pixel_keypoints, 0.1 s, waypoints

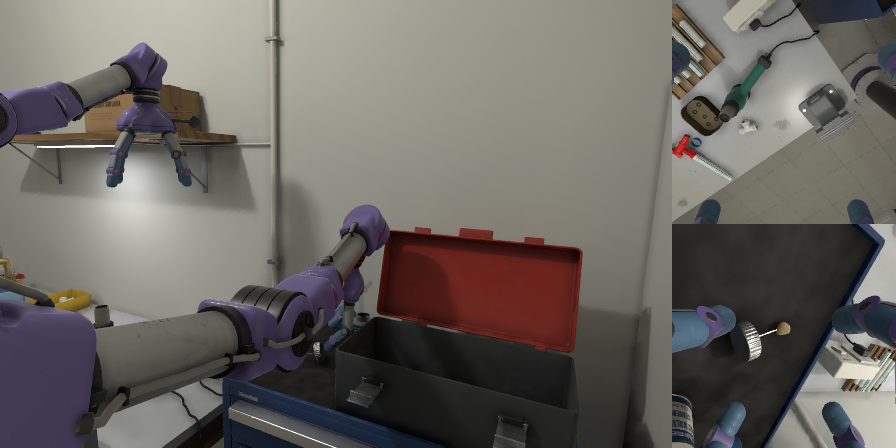R -53 236 952, -45 85 29, -58 -52 63, 116, tips 0 -68 179, 67 0 179, 0 68 179, -68 0 179. L -460 -113 1000, -1 99 15, 93 7 -35, 195, tips 0 110 179, 110 0 179, 0 -110 179, -110 0 179. Camera 1433, 1 -99 -15

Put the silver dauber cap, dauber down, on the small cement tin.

R495611511487698516460645504t500510499i487500499m500487499r513500499 L313358500
